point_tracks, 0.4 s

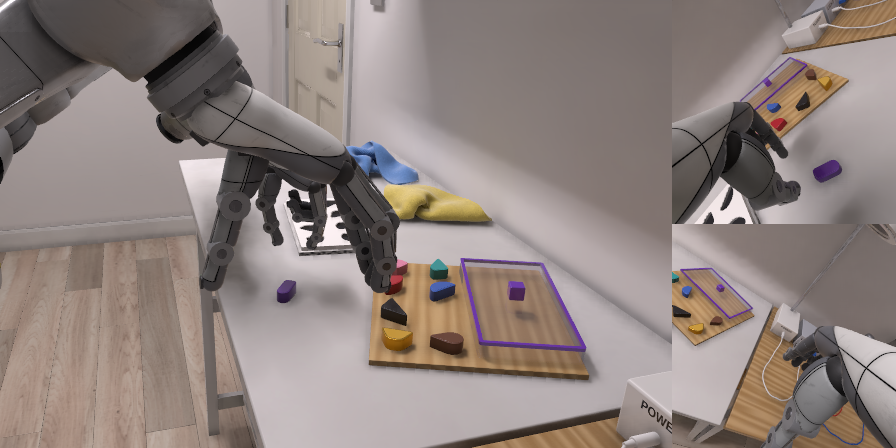R -33 33 493, -3 93 37, 99 -3 14, 104, tips 9 -10 133, 25 112 135, 7 113 135, -11 113 131. L -59 20 921, -2 93 36, -98 -9 18, 19, tips 14 -26 134, 16 -76 135, 7 -47 80, -11 -43 71. Base. Camera 1235, 2 -93 -37
0: (292.6, 110.2, 0.448)
1: (210.1, 268.9, 0.484)
2: (371.5, 262.9, 0.501)
3: (0.009, -0.010, 0.133)
4: (0.025, 0.112, 0.135)
5: (0.007, 0.113, 0.135)
6: (-0.011, 0.113, 0.131)
10: (292.9, 155.9, 0.878)
11: (280.4, 235.9, 0.925)
12: (306.9, 238.4, 0.918)
13: (0.014, -0.026, 0.134)
14: (0.016, -0.076, 0.135)
15: (0.007, -0.047, 0.080)
16: (-0.011, -0.043, 0.071)
base: (0.000, 0.000, 0.000)

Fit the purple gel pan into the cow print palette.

0: (293.1, 111.4, 0.447)
1: (210.4, 270.2, 0.483)
2: (372.0, 264.2, 0.501)
10: (283.2, 177.5, 0.855)
11: (276.1, 258.9, 0.901)
12: (296.7, 260.5, 0.896)
13: (0.015, -0.031, 0.134)
14: (0.017, -0.070, 0.135)
16: (-0.011, -0.043, 0.070)
